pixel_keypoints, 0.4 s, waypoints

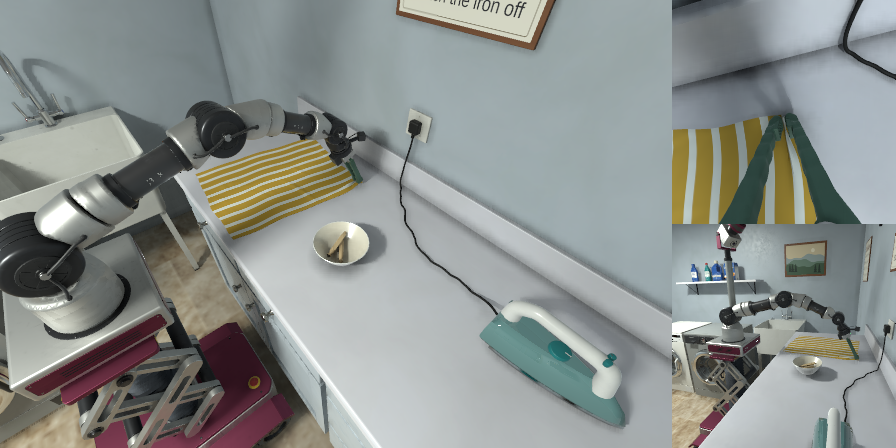R 76 -167 1125, 35 42 84, 62 57 -54, 4. Camera 707, 0 -70 -71

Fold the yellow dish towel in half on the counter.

R508400506518428503520431508
